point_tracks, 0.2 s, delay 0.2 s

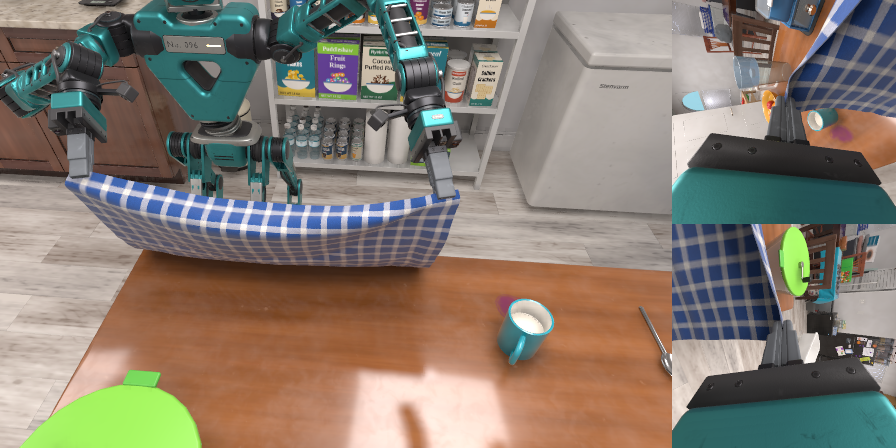R -425 -87 715, 16 96 -24, 8 -26 -96, 2. L 172 -51 682, 16 96 -24, -5 25 97, 2. Camera 761, 1 -72 -69
0: (79.4, 106.8, 0.745)
1: (83.4, 173.3, 0.726)
2: (77.0, 168.4, 0.705)
10: (426.8, 123.3, 0.711)
11: (441.1, 193.4, 0.693)
12: (445.2, 188.9, 0.672)

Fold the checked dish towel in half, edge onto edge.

0: (81.1, 128.3, 0.750)
1: (83.2, 194.1, 0.727)
2: (77.2, 189.8, 0.708)
10: (422.2, 145.9, 0.714)
11: (439.2, 215.4, 0.692)
12: (442.9, 211.6, 0.673)
